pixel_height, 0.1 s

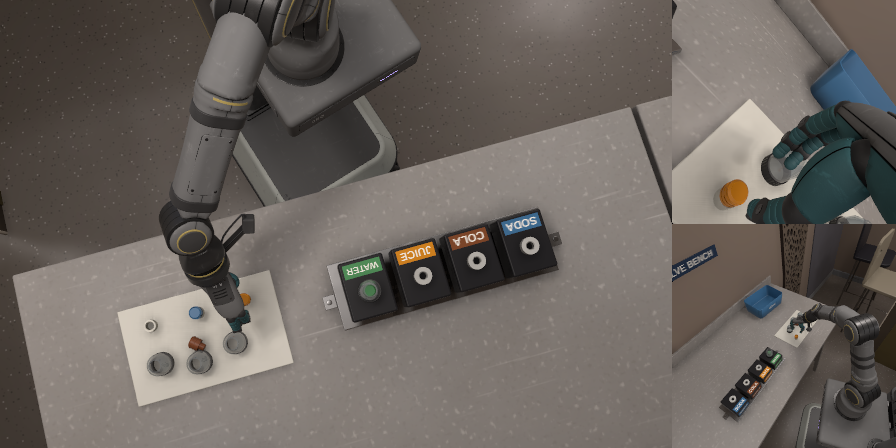R -158 1005 13, 0 100 1, 29 0 -96, 38, tips 13 14 104, 18 64 105, 3 65 105. Base. Camera 1094, 0 99 14, 100 0 0

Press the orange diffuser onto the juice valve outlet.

R238299084500500500501t500500500i500500500m500500501 B500500500
